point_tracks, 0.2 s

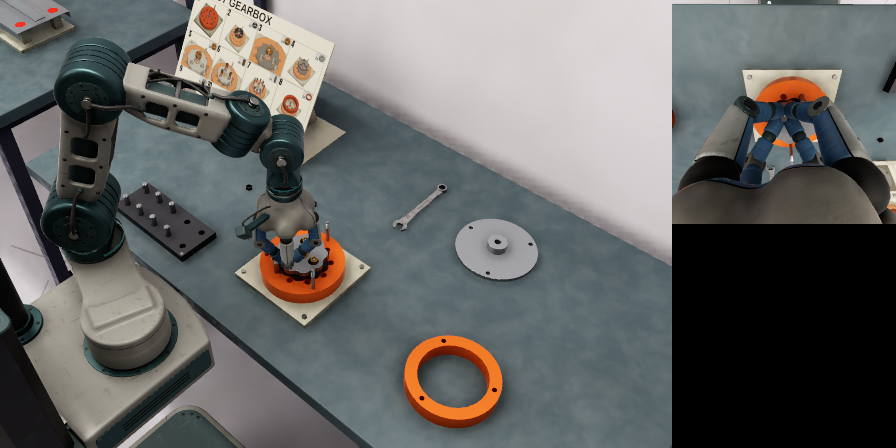R -87 56 1324, -1 69 72, -5 -72 69, 7, tips 0 -12 157, 12 0 157, 0 14 157, -14 0 157. Base. Camera 1966, 0 -69 -72
0: (284.6, 206.9, 1.237)
1: (287.1, 259.4, 1.314)
2: (287.0, 248.2, 1.333)
3: (0.000, -0.012, 0.157)
4: (0.012, 0.000, 0.157)
5: (0.000, 0.014, 0.157)
6: (-0.014, 0.000, 0.157)
base: (0.000, 0.000, 0.000)

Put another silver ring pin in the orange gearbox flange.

0: (284.6, 210.1, 1.242)
1: (287.6, 260.9, 1.321)
2: (287.5, 252.7, 1.335)
3: (0.000, -0.005, 0.153)
4: (0.000, 0.000, 0.150)
5: (0.000, 0.003, 0.150)
6: (-0.003, 0.000, 0.151)
